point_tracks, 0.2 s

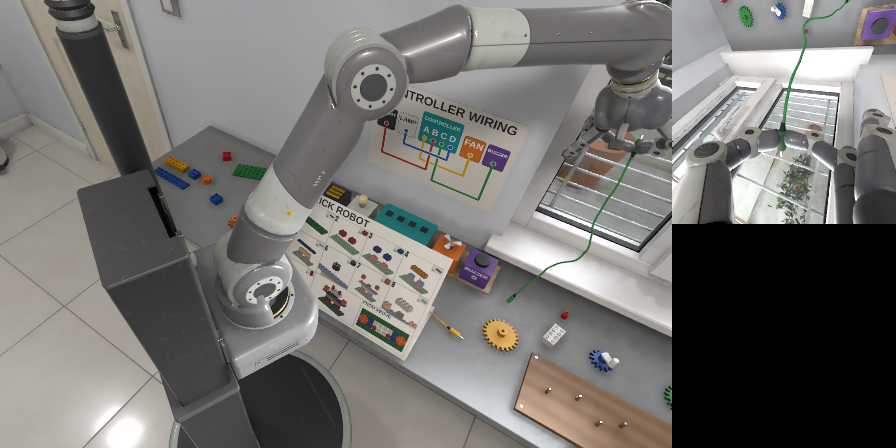R 573 -144 781, 53 46 71, -68 -28 68, 3, tips 0 -16 158, 30 108 170, 0 10 161, -30 97 176. Base. Camera 992, 5 -68 -73
0: (633.4, 106.6, 0.695)
1: (640.4, 149.2, 0.774)
2: (626.6, 147.3, 0.789)
3: (0.000, -0.016, 0.158)
4: (0.030, 0.108, 0.170)
5: (0.000, 0.010, 0.161)
6: (-0.030, 0.097, 0.176)
base: (0.000, 0.000, 0.000)

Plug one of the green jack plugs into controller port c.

0: (606.9, 119.3, 0.733)
1: (610.9, 160.1, 0.815)
2: (599.5, 158.4, 0.828)
3: (0.000, 0.000, 0.148)
5: (0.000, -0.016, 0.142)
6: (-0.030, 0.096, 0.176)
